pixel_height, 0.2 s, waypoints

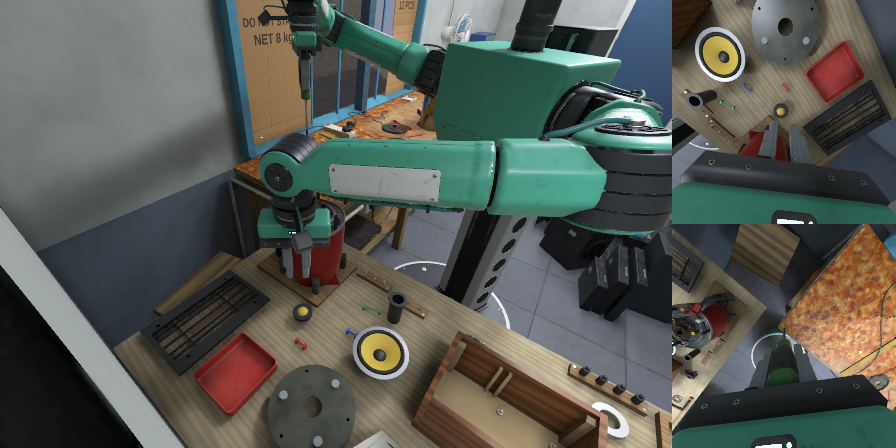R -78 200 876, 0 100 0, -22 0 97, 29. L -55 403 386, 0 100 0, -100 0 -5, 17. Base. Camera 602, 2 61 79, 100 -4 0

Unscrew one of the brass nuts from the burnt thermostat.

R303082402500499500471 L296242239500537500503 B500500499
